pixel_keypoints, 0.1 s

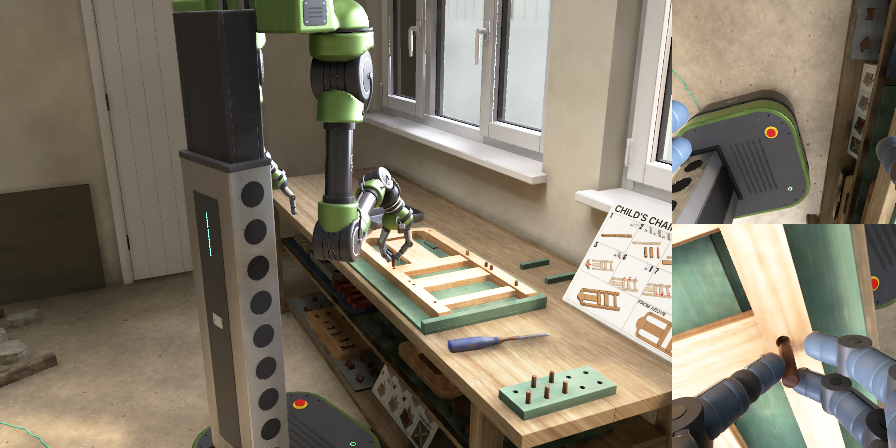R 173 93 1881, -4 93 36, -99 2 -15, 6, tips 0 -8 145, 12 20 147, -12 11 146. L -208 -38 2183, 3 95 32, 95 -13 29, 111, tips 0 65 146, 12 -63 147, -12 -63 147. Base. Camera 774, -3 -95 -32

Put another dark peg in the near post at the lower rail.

R561490500561546499555546500t500504499i500501500m500493498 L437431500t500500500i500500500m500500500 B500500500
